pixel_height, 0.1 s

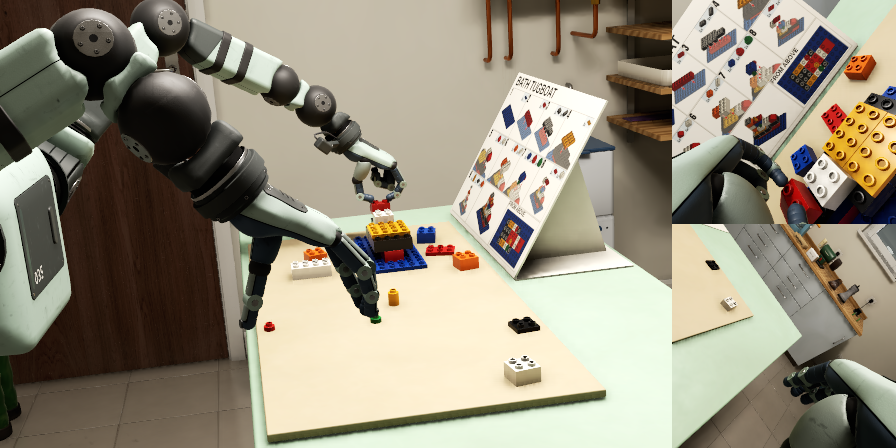R -49 276 737, 0 100 0, 97 0 23, 81, tips 13 -10 103, 18 89 104, 3 89 105, -11 90 102. L 45 400 1562, 0 100 0, -100 0 -8, 12, tips 15 -22 91, 14 -55 92, 5 -38 53, -9 -36 47. Base. Camera 490, -2 27 96, 100 8 0

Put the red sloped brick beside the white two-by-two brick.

R305308213 L380202088499501500488t500495497i501506497m500500501r500500500 B500500500
